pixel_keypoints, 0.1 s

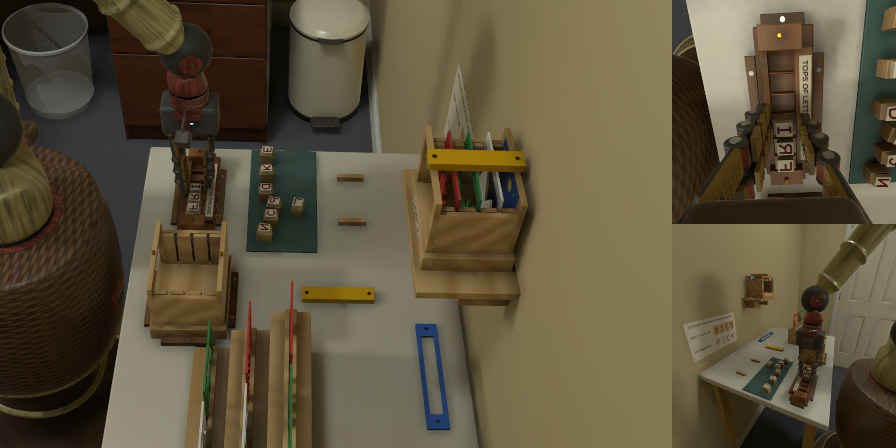R -248 -84 1541, -6 66 75, 100 3 6, 31. Camera 1979, 6 -66 -75

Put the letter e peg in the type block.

R356349496
